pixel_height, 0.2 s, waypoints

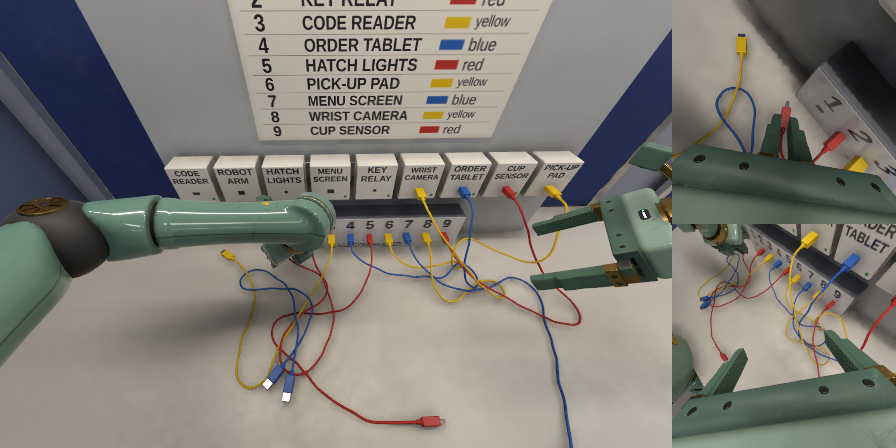R 307 287 237, -55 77 32, 51 0 86, 108. L -115 442 363, -34 85 40, 76 -1 65, 11. Base. Head -3 44. Camera 499, 0 70 72, 100 0 0

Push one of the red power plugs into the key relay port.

R543251212 L288256071500512500489 B500500500
